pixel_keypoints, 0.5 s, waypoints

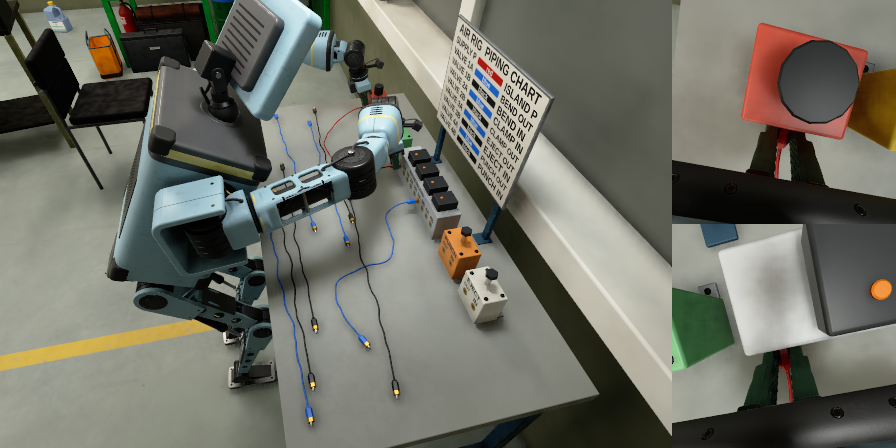R 188 -193 1276, 24 62 75, 22 72 -66, 14. L 112 -448 1512, 23 62 75, 22 72 -66, 14. Base. Camera 861, 0 -67 -74

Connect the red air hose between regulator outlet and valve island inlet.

R552366500557406496559411503 L523280500529324503528320497 B501500499
